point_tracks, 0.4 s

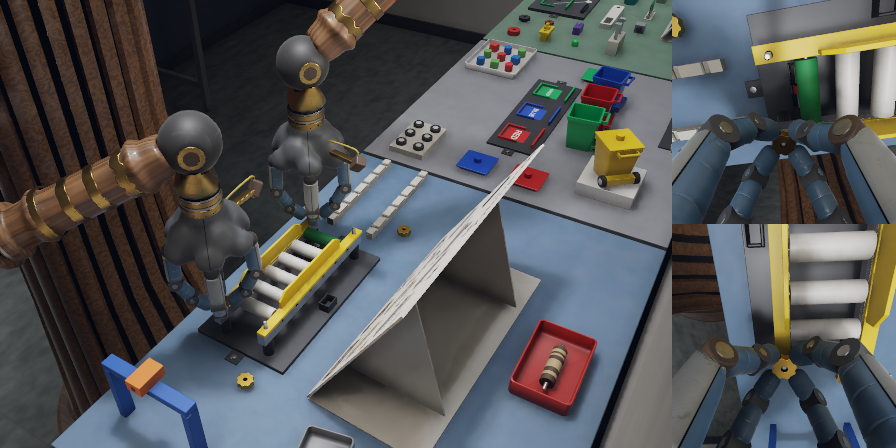R -179 114 1044, 2 77 63, 19 62 -76, 20, tips 0 -20 179, 21 0 178, 0 20 179, -20 0 178. L -42 -26 1209, 3 78 63, 7 63 -78, 21, tips 0 20 180, 20 0 179, 0 -21 180, -20 0 179. Base. Camera 827, -3 -77 -63
0: (207.5, 237.9, 0.968)
1: (217.9, 287.9, 1.060)
2: (219.4, 306.4, 1.029)
3: (0.000, -0.020, 0.179)
4: (0.021, 0.000, 0.178)
5: (0.000, 0.020, 0.179)
6: (-0.020, 0.000, 0.178)
10: (307.6, 151.7, 1.133)
11: (311.8, 215.4, 1.193)
12: (310.9, 201.5, 1.225)
13: (0.000, 0.020, 0.180)
14: (0.020, 0.000, 0.179)
15: (0.000, -0.021, 0.180)
16: (-0.020, 0.000, 0.179)
base: (0.000, 0.000, 0.000)

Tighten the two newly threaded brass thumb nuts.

0: (207.4, 237.7, 0.967)
1: (210.2, 288.9, 1.057)
2: (227.9, 305.3, 1.029)
3: (0.000, -0.025, 0.178)
4: (0.026, 0.001, 0.178)
5: (0.000, 0.025, 0.178)
6: (-0.025, 0.000, 0.178)
10: (307.3, 151.2, 1.132)
11: (318.7, 214.5, 1.193)
12: (303.7, 201.1, 1.224)
13: (0.000, 0.025, 0.180)
14: (0.025, 0.001, 0.178)
15: (0.001, -0.026, 0.179)
16: (-0.025, 0.000, 0.178)
